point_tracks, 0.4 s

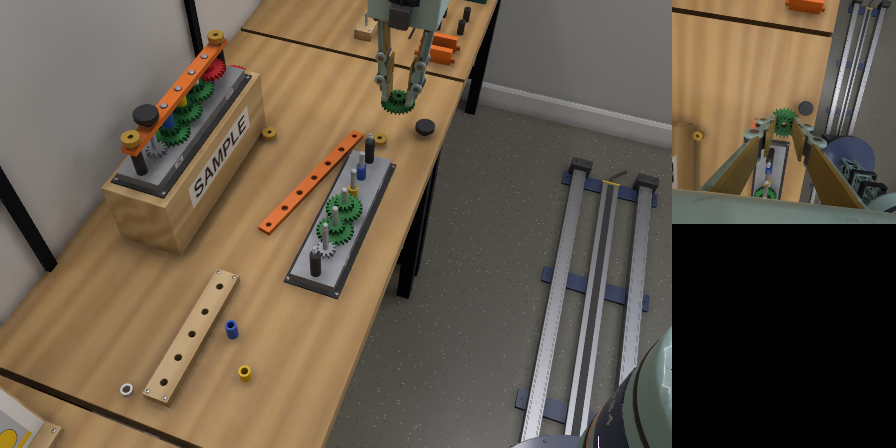R 117 -250 1173, 0 61 79, 94 28 -21, 32. Camera 878, 0 -62 -78
0: (404.3, 33.1, 1.078)
1: (384.9, 84.6, 1.179)
2: (412.1, 91.2, 1.168)

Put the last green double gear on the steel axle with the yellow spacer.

0: (382.6, 49.5, 1.007)
1: (372.9, 106.0, 1.103)
2: (384.0, 109.0, 1.098)
